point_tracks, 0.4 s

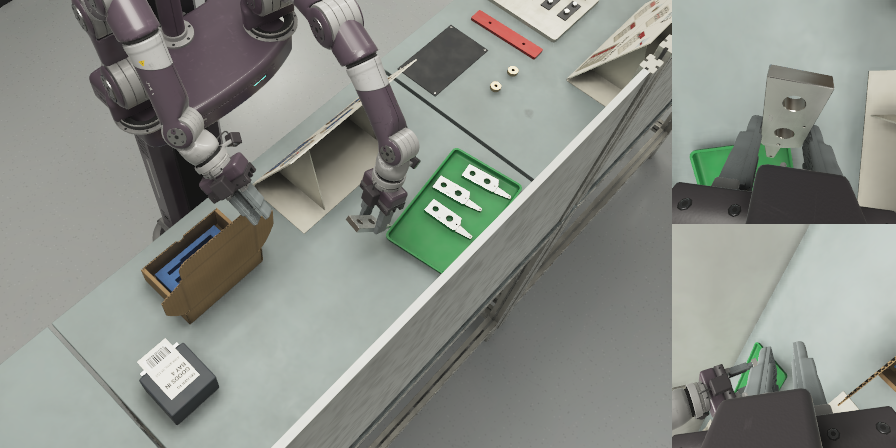R -150 -20 1437, 59 70 40, -80 42 44, 19. L 82 -10 1614, -19 64 75, -58 -69 44, 41. Base. Camera 1578, 4 -49 -87
0: (218.5, 168.0, 1.390)
1: (265.8, 208.6, 1.429)
2: (251.0, 217.0, 1.446)
10: (385.3, 181.6, 1.524)
11: (364.0, 209.3, 1.627)
12: (380.7, 228.3, 1.600)
base: (0.000, 0.000, 0.000)

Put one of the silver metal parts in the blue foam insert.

0: (242.6, 171.9, 1.392)
1: (294.6, 206.8, 1.424)
2: (280.6, 219.6, 1.435)
10: (373.2, 173.8, 1.501)
11: (345.8, 207.6, 1.587)
12: (363.7, 221.2, 1.574)
